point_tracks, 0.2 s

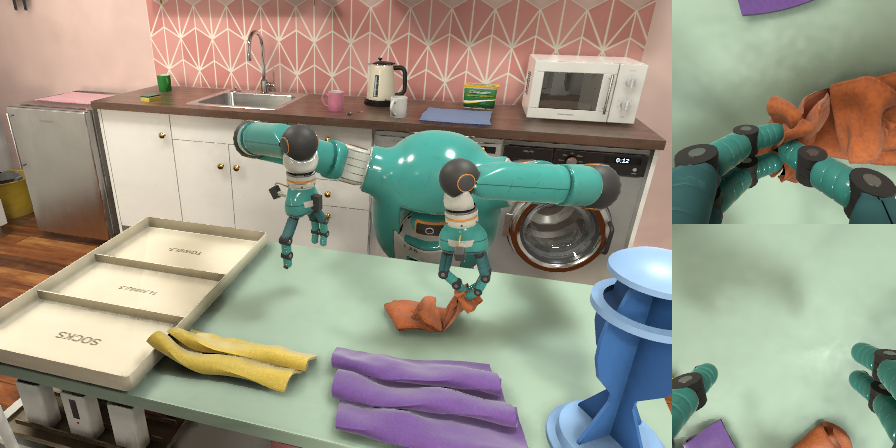R -68 54 1055, 1 90 43, 52 -37 77, 100, tips 0 -59 146, 12 58 147, -12 58 147. L 259 132 978, 15 92 36, -93 0 38, 0, tips 0 5 142, 12 -7 144, -12 -7 145. Base. Camera 1408, 1 -91 -41
0: (300.9, 196.3, 1.003)
1: (286.4, 260.1, 1.009)
2: (318.4, 237.2, 1.101)
3: (0.000, -0.059, 0.146)
4: (0.012, 0.058, 0.147)
5: (-0.012, 0.058, 0.147)
10: (461.7, 234.4, 0.934)
11: (459.9, 289.1, 0.982)
12: (470.2, 289.6, 0.974)
13: (0.000, 0.005, 0.142)
14: (0.012, -0.007, 0.144)
15: (-0.012, -0.007, 0.145)
base: (0.000, 0.000, 0.000)

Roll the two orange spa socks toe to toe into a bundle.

0: (295.4, 195.7, 1.006)
1: (280.8, 259.3, 1.011)
2: (313.3, 236.5, 1.104)
3: (0.000, -0.060, 0.146)
10: (446.6, 230.7, 0.940)
11: (449.3, 285.4, 0.985)
12: (459.6, 285.3, 0.977)
13: (0.000, -0.011, 0.132)
14: (0.012, 0.007, 0.137)
15: (-0.012, 0.007, 0.137)
